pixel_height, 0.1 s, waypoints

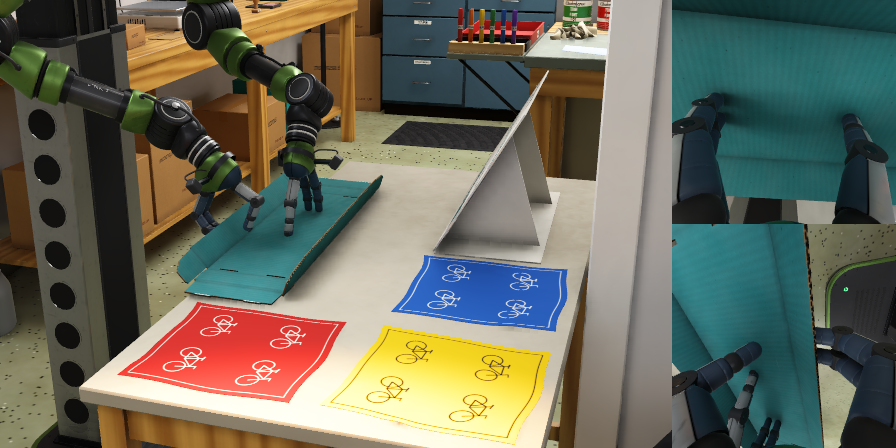R -194 592 1622, 24 96 -11, -89 27 38, 44, tips 0 -31 130, 12 29 130, -12 31 131. L -76 603 1745, 1 100 1, -30 1 -95, 126, tips 0 75 145, 12 -72 147, -12 -74 147. Base. Camera 621, 0 34 94, 100 1 0

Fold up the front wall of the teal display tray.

R240228038501501502485t500500500i500493497m500489494 L298222002503501501491t500493503i500501501m500509503 B500500500
